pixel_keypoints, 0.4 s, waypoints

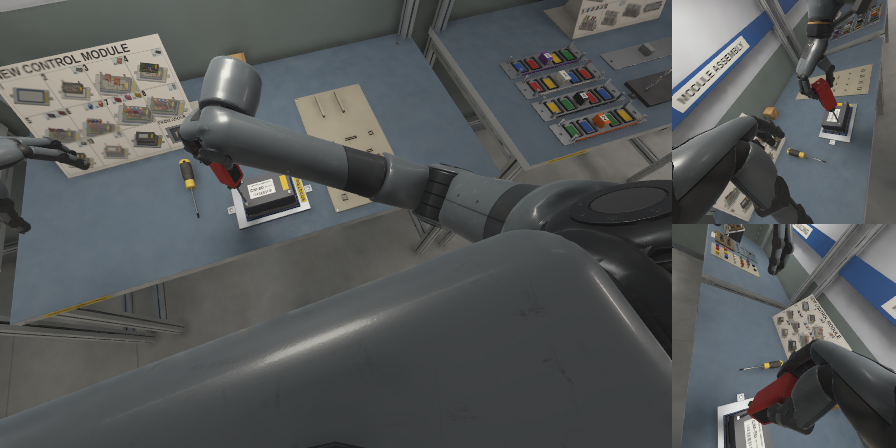R -242 -132 599, 2 39 92, -91 -38 18, 36, tips 18 20 124, 26 72 125, 6 72 125, -14 68 121. L -460 -51 476, 0 40 92, -34 86 -38, 96, tips 17 16 120, 29 -109 121, 6 -110 123, -18 -110 119. Base. Head -20 66. Camera 1637, 0 -40 -91

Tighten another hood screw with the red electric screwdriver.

R355345518391411517374401512t501536488i499479494m500486495r500495499 L137379499t500500500i500500500m500500500r500500500 B500500500 E500500
